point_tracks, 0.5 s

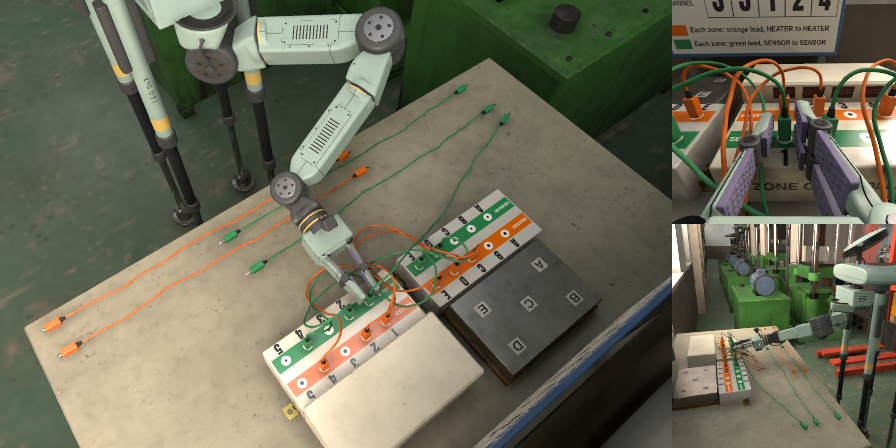R 54 122 1003, 59 76 -27, -80 52 -30, 21. Base. Camera 1009, 1 -52 -86
0: (326.2, 238.5, 1.035)
1: (372.0, 281.4, 1.009)
2: (354.8, 293.5, 0.996)
base: (0.000, 0.000, 0.000)

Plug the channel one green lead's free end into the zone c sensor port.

0: (317.5, 225.3, 1.040)
1: (362.8, 267.6, 1.014)
2: (345.6, 279.4, 1.002)
